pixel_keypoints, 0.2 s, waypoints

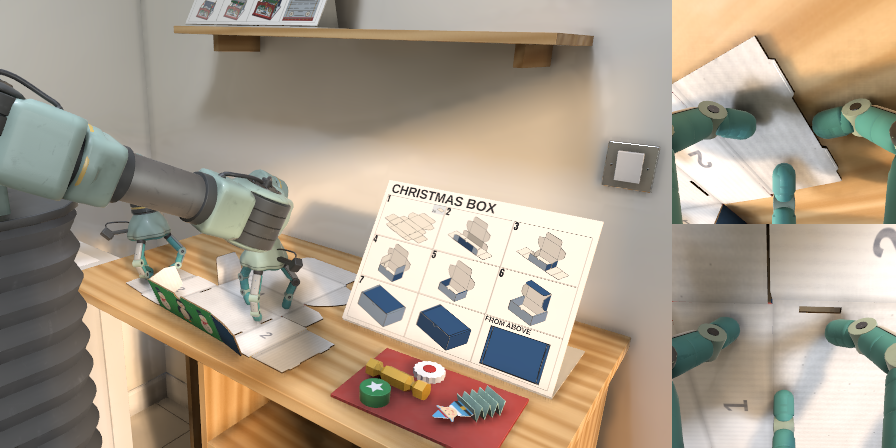R -147 166 1172, -3 95 31, -94 7 -33, 72, tips 0 -45 147, 36 21 146, -39 22 146. L -415 119 1325, 12 98 17, -73 -3 68, 44, tips 0 31 133, 26 -15 133, -26 -15 133. Base. Camera 540, 3 -95 -31

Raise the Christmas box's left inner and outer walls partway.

R428549500454624503402634497t500500500i520507501m494501501 L315504495317577497333582493t500500500i501499500m499499500 B500500499
